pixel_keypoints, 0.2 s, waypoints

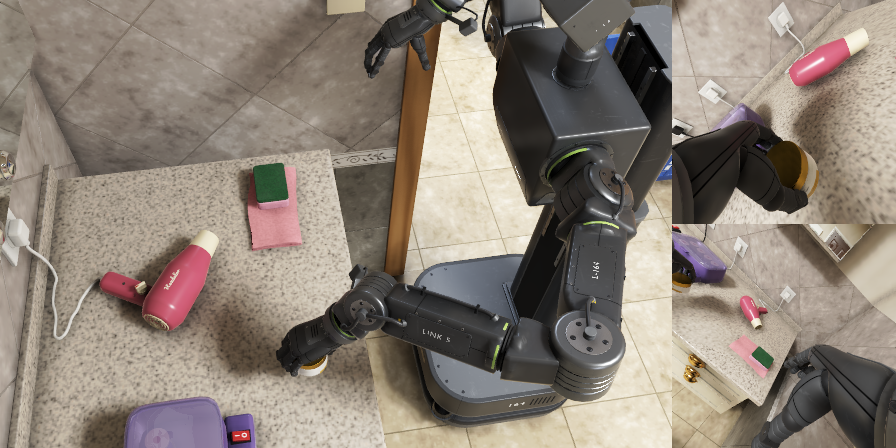R 112 -276 1209, 0 58 82, -99 12 -8, 81, tips 13 -10 103, 18 89 104, 3 90 105, -11 90 102, -24 88 86. L -44 215 1132, 0 58 82, 99 -12 9, 53, tips 13 -8 105, 17 -73 106, 3 -73 105, -10 -67 102, -23 -68 91. Camera 1128, 0 -58 -82

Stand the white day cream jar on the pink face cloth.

R567182501589263501534271501 L453545552473597547440603549t501482498i500511500m500508499r500499500
